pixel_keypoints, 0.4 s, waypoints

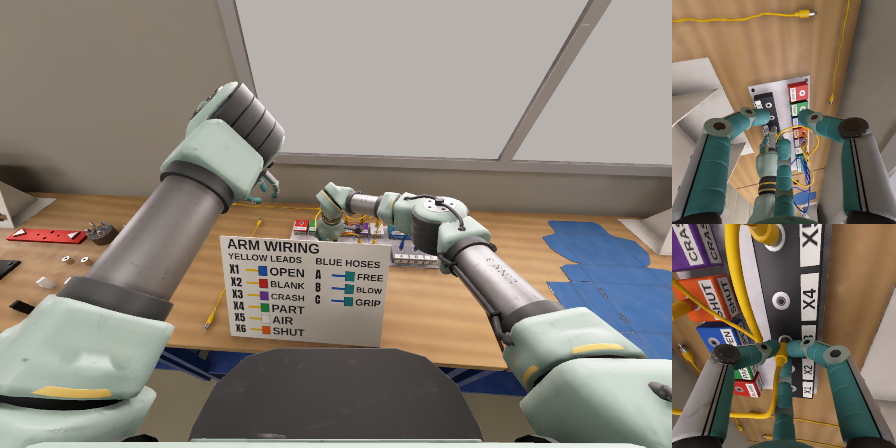R -22 66 801, -6 56 83, -63 62 -47, 7, tips 0 -13 143, 9 6 142, -8 5 142. L -220 -93 692, 17 58 80, -32 -73 60, 38, tips 0 27 146, 24 -13 147, -24 -13 147. Base. Head 0 46. Camera 685, 0 -69 -72

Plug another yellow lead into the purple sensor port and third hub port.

R494498498494523495491528502t500509495i489493492m511493492 L409408499427443503430464495i500499500m500500500 B500500500
